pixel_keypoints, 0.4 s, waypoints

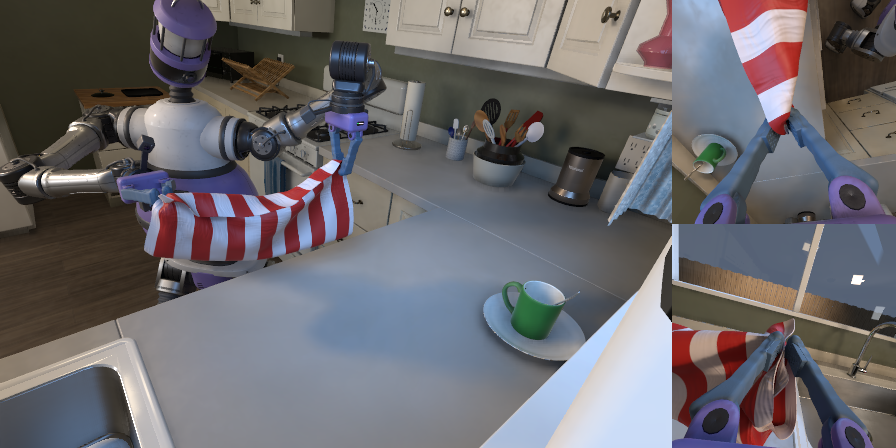R -302 -49 641, 63 23 -74, -77 27 -58, 4. L 14 -120 794, -6 87 49, -60 -42 68, 4. Camera 1471, 7 -87 -49

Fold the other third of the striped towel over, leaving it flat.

R310470522335486528318493524 L511361528504440524509444530
